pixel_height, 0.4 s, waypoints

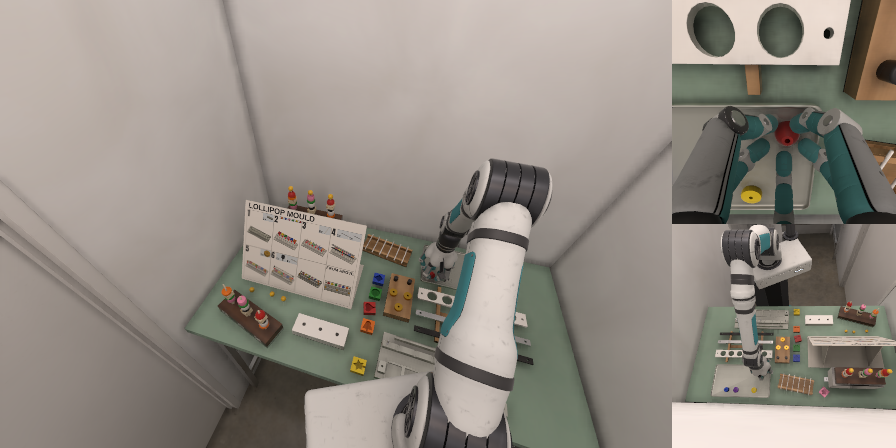R 358 850 576, 0 100 0, -33 0 94, 31, tips 0 -24 147, 22 -7 147, 14 19 146, -14 19 146, -23 -7 146. Base. Camera 878, 0 72 70, 100 0 0

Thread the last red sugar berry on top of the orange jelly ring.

R431273020500500500503t500499500i502500500m500501500r499502500l498500500 B500500500
